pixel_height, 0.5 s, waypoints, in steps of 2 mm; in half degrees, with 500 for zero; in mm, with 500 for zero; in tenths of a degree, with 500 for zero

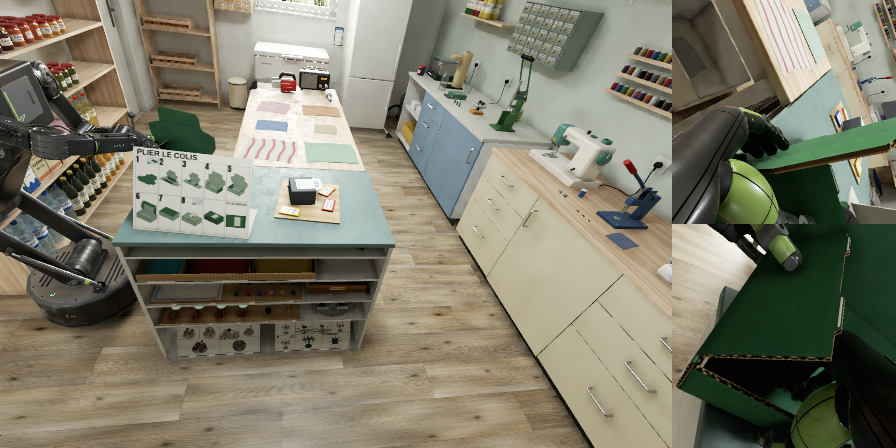R -686 823 1258, -1 100 -4, 30 4 95, 40, tips 14 15 125, 20 68 125, 4 72 125, -13 67 121, -28 70 109. L -717 751 1370, 75 0 -66, -62 -34 -71, 69, tips 15 -4 124, 21 -86 125, 4 -89 125, -12 -93 122, -27 -90 109. Base. Camera 1701, 8 63 77, 99 -12 0

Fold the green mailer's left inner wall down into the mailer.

R165174436499500501499t501503500i500503501m500501501r500500500l500500500 L166147474500500500496t501496500i500499500m500501500r500500500l498495498 B500500500
